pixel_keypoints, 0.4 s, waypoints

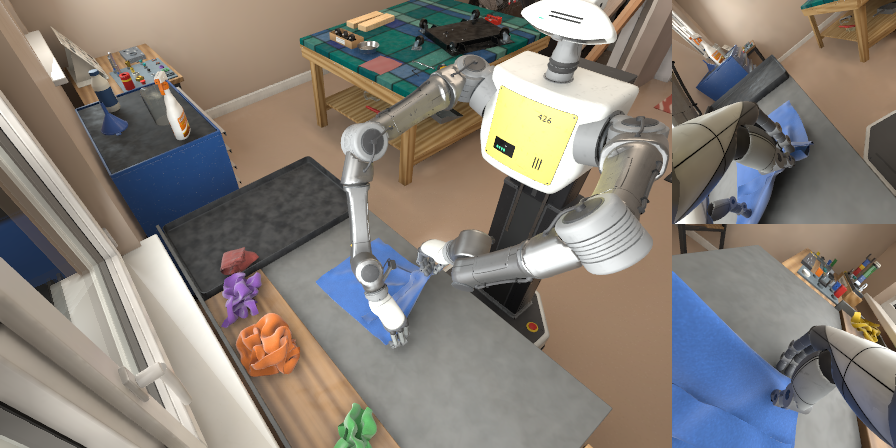R 167 314 1139, 5 67 75, 56 60 -57, 31, tips 15 27 134, 25 73 135, 7 74 135, -11 75 131. L 288 132 1153, 6 69 72, 62 54 -57, 0, tips 17 -42 135, 25 -58 136, 6 -56 137, -11 -51 132. Base. Camera 1061, -7 -69 -72

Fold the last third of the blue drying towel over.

R558628502551651500560666504t501504500i500495500m500496500r500496500 L601525500t503474489i498512495m500509495r500500500 B500500500
